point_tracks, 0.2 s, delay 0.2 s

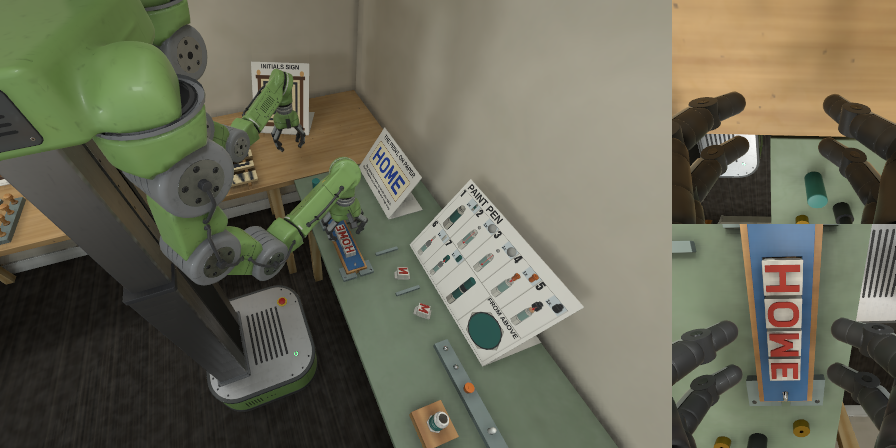R 29 22 1053, 2 62 78, -94 27 -19, 63, tips 18 -39 143, 18 40 142, -18 40 142, -18 -41 143. L -185 -321 1294, 1 63 78, 95 -26 19, 54, tips 18 35 147, 18 -35 147, -18 -35 146, -18 36 147. Base. Camera 920, -1 -63 -78
0: (343.7, 205.4, 0.959)
1: (355.7, 226.3, 1.061)
2: (331.7, 233.4, 1.045)
3: (0.018, -0.039, 0.143)
4: (0.018, 0.040, 0.142)
5: (-0.018, 0.040, 0.142)
6: (-0.018, -0.041, 0.143)
10: (284.7, 116.5, 1.200)
11: (297.7, 141.0, 1.301)
12: (279.7, 145.0, 1.287)
13: (0.018, 0.035, 0.147)
14: (0.018, -0.035, 0.147)
15: (-0.018, -0.035, 0.146)
16: (-0.018, 0.036, 0.147)
base: (0.000, 0.000, 0.000)

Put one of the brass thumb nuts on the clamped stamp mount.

0: (343.9, 205.3, 0.959)
1: (357.7, 225.8, 1.062)
2: (329.6, 234.0, 1.044)
3: (0.018, -0.051, 0.146)
4: (0.018, 0.051, 0.146)
5: (-0.018, 0.051, 0.145)
6: (-0.018, -0.051, 0.146)
10: (284.8, 116.5, 1.200)
11: (297.8, 141.0, 1.301)
12: (279.7, 145.0, 1.287)
13: (0.018, 0.034, 0.147)
